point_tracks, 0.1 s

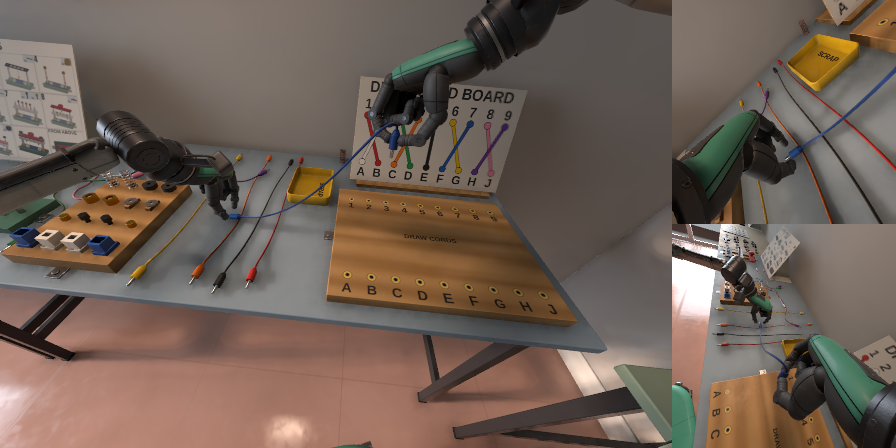R 82 -114 328, -25 84 48, -77 -47 43, 2, tips 18 33 107, 18 56 109, 6 45 63, -10 43 56, -22 42 51. L -238 -34 499, -5 72 69, -18 67 -72, 12, tips 15 -28 125, 15 -66 126, 6 -43 74, -10 -40 66, -22 -39 60. Base. Camera 1163, 6 -72 -69
0: (427.2, 44.6, 0.271)
1: (397.5, 147.3, 0.323)
2: (384.3, 142.5, 0.333)
3: (0.018, 0.033, 0.107)
4: (0.018, 0.056, 0.109)
5: (0.006, 0.045, 0.063)
6: (-0.010, 0.043, 0.056)
7: (-0.022, 0.042, 0.051)
10: (210.3, 158.3, 0.417)
11: (224.3, 212.4, 0.488)
12: (231.7, 203.5, 0.511)
13: (0.015, -0.028, 0.125)
14: (0.015, -0.066, 0.126)
15: (0.006, -0.043, 0.074)
16: (-0.010, -0.040, 0.066)
17: (-0.022, -0.039, 0.060)
base: (0.000, 0.000, 0.000)

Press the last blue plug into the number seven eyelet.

0: (427.1, 44.7, 0.271)
1: (396.8, 147.1, 0.324)
2: (384.9, 142.7, 0.332)
3: (0.017, 0.039, 0.104)
4: (0.021, 0.044, 0.102)
6: (-0.011, 0.042, 0.056)
7: (-0.021, 0.042, 0.051)
10: (212.3, 164.5, 0.425)
11: (225.9, 217.0, 0.496)
12: (232.8, 207.9, 0.519)
13: (0.015, -0.027, 0.125)
14: (0.015, -0.066, 0.125)
15: (0.006, -0.043, 0.073)
17: (-0.021, -0.039, 0.060)
